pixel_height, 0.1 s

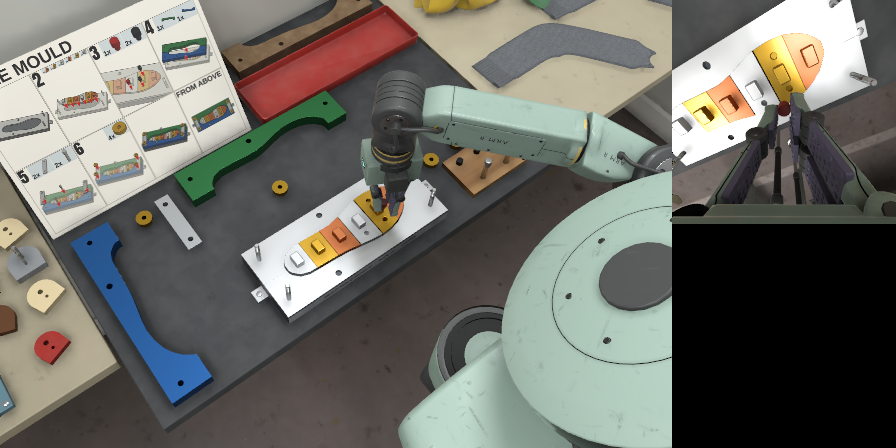R 97 924 577, 1 100 1, 99 -1 17, 12. Base. Camera 1038, 1 87 50, 100 -2 0

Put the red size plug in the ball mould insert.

R370216092499497501488 B500500500
